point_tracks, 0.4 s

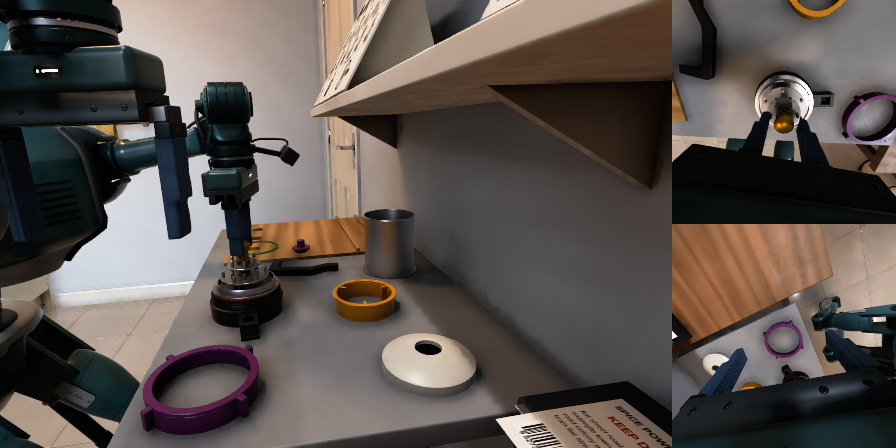R -181 -1 296, 3 97 24, -100 2 5, 110. L -149 30 602, 4 97 25, -2 25 -97, 38. Base. Camera 286, -4 -97 -25
0: (69.5, 54.1, 0.266)
1: (183.2, 220.0, 0.292)
2: (20.5, 223.3, 0.299)
10: (232.4, 165.5, 0.573)
11: (235.2, 248.1, 0.574)
12: (244.7, 237.2, 0.630)
base: (0.000, 0.000, 0.000)

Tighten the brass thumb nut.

10: (232.5, 165.5, 0.573)
11: (251.1, 245.6, 0.583)
12: (230.2, 239.2, 0.621)
